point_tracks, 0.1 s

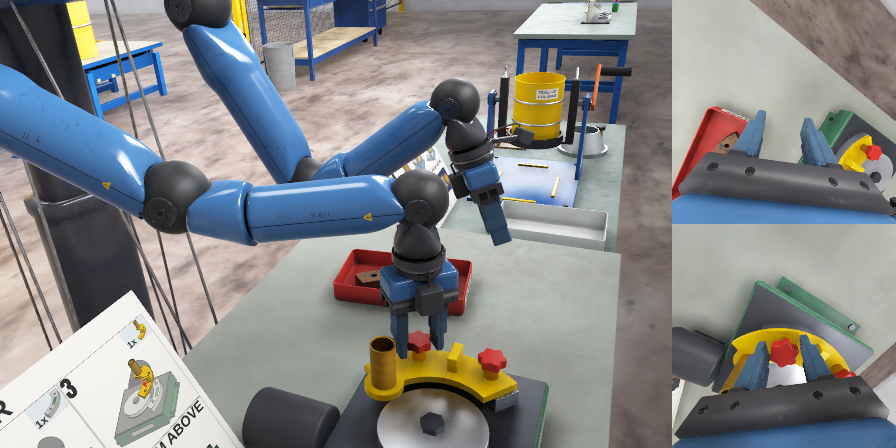R 117 167 831, 7 89 46, 96 -18 21, 44. L 266 10 968, 37 88 29, -5 34 -94, 50. Base. Camera 657, -7 -89 -46
0: (417.6, 269.0, 0.776)
1: (396.5, 346.2, 0.824)
2: (438.5, 336.2, 0.837)
10: (474.1, 162.7, 0.933)
11: (500.5, 236.5, 0.935)
12: (491.7, 221.9, 1.001)
base: (0.000, 0.000, 0.000)

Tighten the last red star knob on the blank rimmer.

0: (416.9, 269.5, 0.776)
1: (402.4, 352.8, 0.812)
2: (431.0, 331.1, 0.850)
10: (474.0, 162.7, 0.933)
11: (500.5, 236.5, 0.935)
12: (491.7, 221.9, 1.001)
